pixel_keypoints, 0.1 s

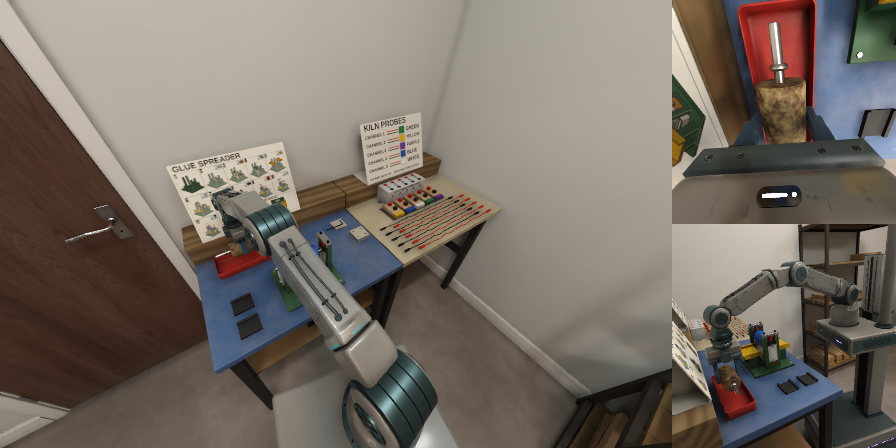R -370 87 898, -1 74 67, 53 57 -63, 59. Base. Camera 1544, 0 -75 -66

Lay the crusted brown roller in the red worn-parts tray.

R403506524409530517413545526 B500500500
